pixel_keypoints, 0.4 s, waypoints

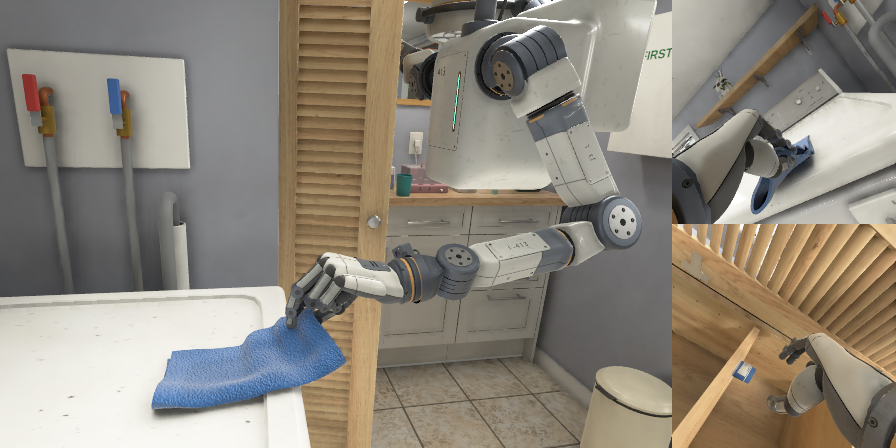R -147 -220 1109, -98 12 -13, 16 27 -95, 59, tips 15 10 124, 24 84 126, 6 83 125, -10 40 66, -22 39 59. L -52 123 543, -73 68 0, 64 68 35, 1, tips 14 -33 126, 23 -47 125, 7 -49 127, -10 -41 57, -22 -41 51. Camera 1256, 4 -96 -26

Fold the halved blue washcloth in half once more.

R489371500445375503445379496t500499500i500500500m500500500r500500500l500500500 L489498456444618472434610475t502483495i499505499m498509496r500498499l500500500
